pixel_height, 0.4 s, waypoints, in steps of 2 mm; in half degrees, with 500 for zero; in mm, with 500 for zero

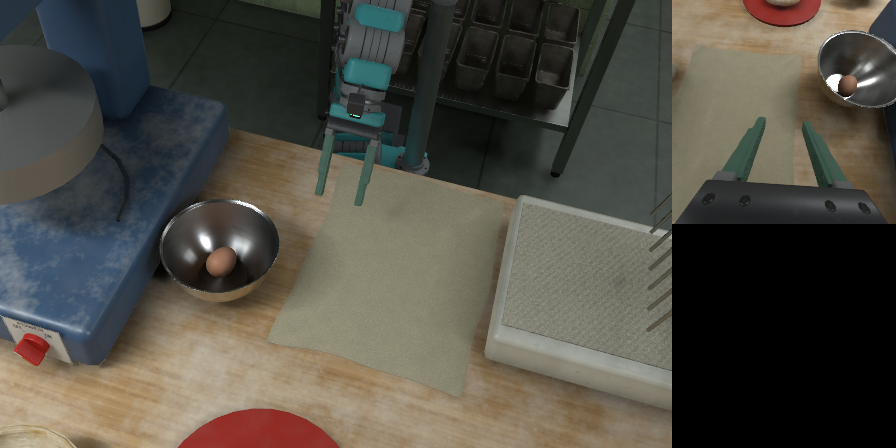R 53 886 787, -17 81 -56, -95 0 30, 54. Camera 1878, 4 77 63, 100 -5 0

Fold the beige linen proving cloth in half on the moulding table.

R318231456507500498472
